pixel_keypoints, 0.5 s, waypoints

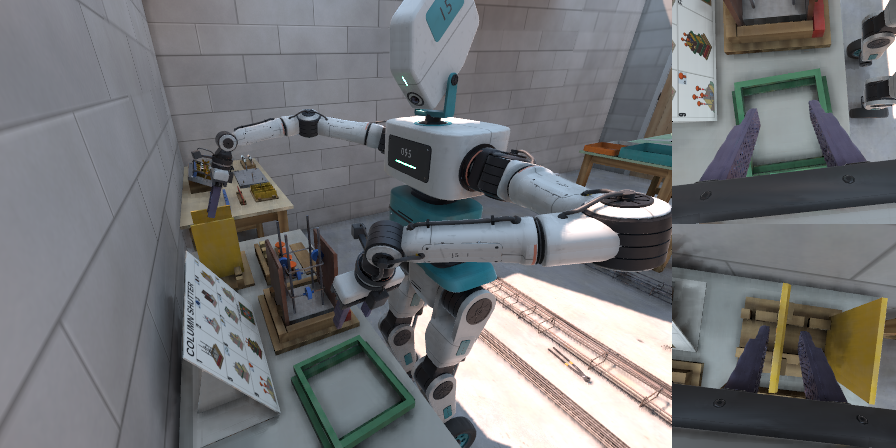R -450 -44 1107, -31 91 28, -39 -39 83, 36. L 36 202 677, -17 66 74, 88 -23 41, 60. Base. Camera 1439, -3 -90 -44

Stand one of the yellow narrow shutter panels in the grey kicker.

R384454513378504513377495512 L528594500529625498500644502 B500500500
